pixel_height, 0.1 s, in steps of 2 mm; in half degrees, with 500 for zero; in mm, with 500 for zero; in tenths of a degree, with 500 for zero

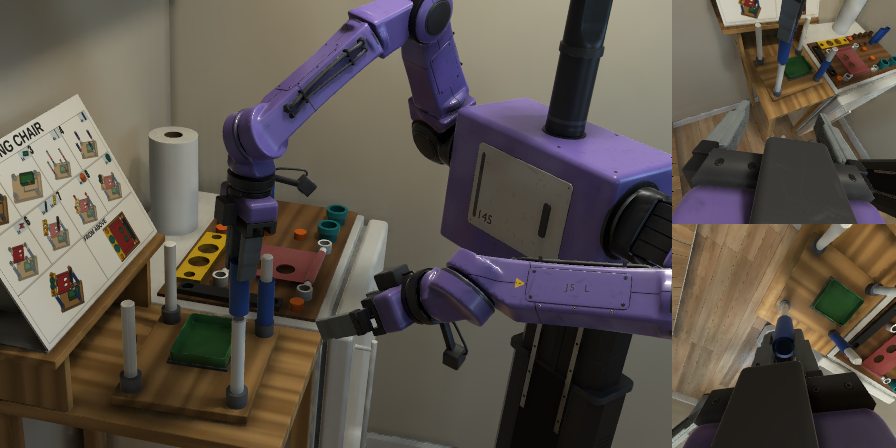R -98 606 1070, -7 100 -5, -54 0 84, 29. L 68 595 940, -61 57 55, 67 0 75, 94. Base. Camera 1735, 3 44 90, 100 -7 0

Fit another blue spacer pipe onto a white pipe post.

R240270561500499500471 L352313570 B500500500
